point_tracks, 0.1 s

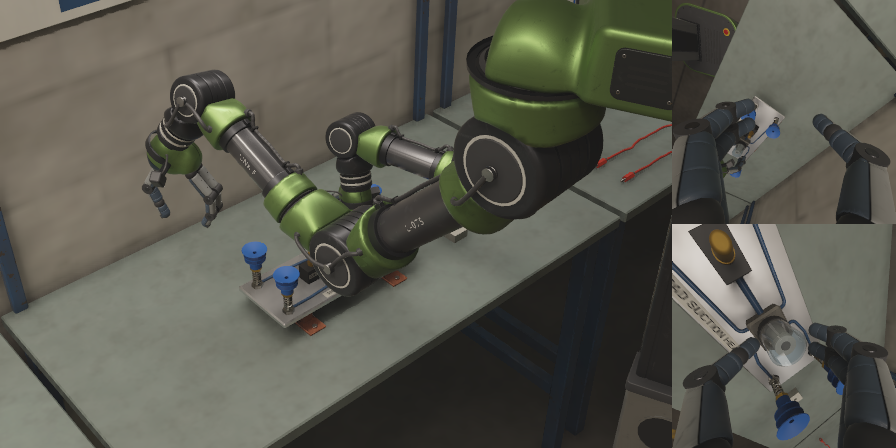R 25 11 1920, -11 52 85, -30 -83 47, 54, tips 0 -36 146, 12 35 147, -12 35 147. L -249 -19 1591, 9 81 58, -95 -11 29, 64, tips 0 41 145, 12 -40 146, -12 -40 146. Base. Camera 1284, -2 -80 -60
0: (354.9, 196.1, 1.819)
1: (352.9, 244.1, 1.903)
2: (341.7, 213.5, 1.938)
3: (0.000, -0.036, 0.146)
4: (0.012, 0.035, 0.147)
5: (-0.012, 0.035, 0.147)
10: (172.2, 149.9, 1.521)
11: (162.9, 208.7, 1.603)
12: (208.4, 214.1, 1.578)
13: (0.000, 0.041, 0.145)
14: (0.012, -0.040, 0.146)
15: (-0.012, -0.040, 0.146)
base: (0.000, 0.000, 0.000)

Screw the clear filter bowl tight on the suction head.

0: (367.4, 189.8, 1.834)
1: (362.6, 239.6, 1.914)
2: (333.5, 217.7, 1.927)
10: (172.3, 149.8, 1.521)
11: (162.8, 208.6, 1.603)
12: (208.5, 214.0, 1.579)
